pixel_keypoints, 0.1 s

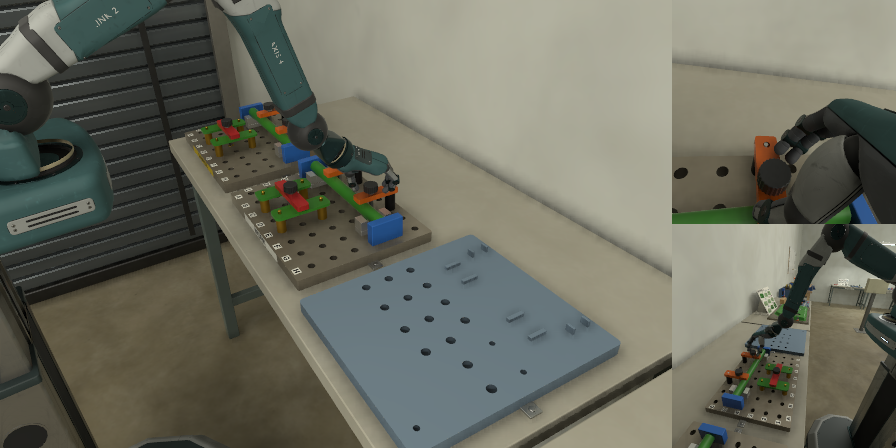R 76 -84 1181, 8 51 85, 100 -2 -7, 50, tips 13 14 123, 23 79 125, 6 79 125. Base. Camera 1529, -6 -84 -54

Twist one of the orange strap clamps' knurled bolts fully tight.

R532390499520442499548441500t501501501i500499501m501498500 B500500500
